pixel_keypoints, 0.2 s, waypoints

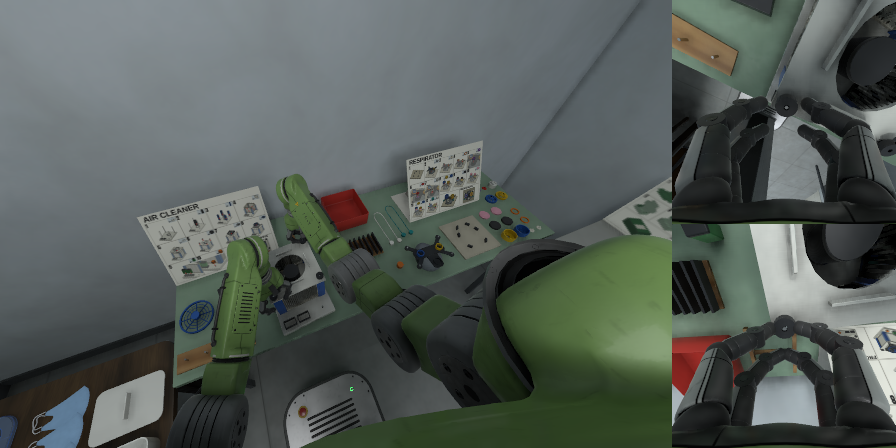R -129 44 876, -2 57 82, -95 26 -20, 16, tips 18 -15 145, 18 17 145, -18 5 146, -18 -4 146. L -189 234 724, 5 65 76, 65 -60 47, 36, tips 19 26 147, 18 -26 146, -18 -25 147, -18 25 146. Base. Head -21 52. Camera 888, 0 -62 -79

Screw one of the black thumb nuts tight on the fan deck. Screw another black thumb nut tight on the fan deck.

R461488499469515496463516502t500528483i500458473m500457465r500543464 L428584499447600502431623496t500501500i500500500m500500500r500500500 E500500
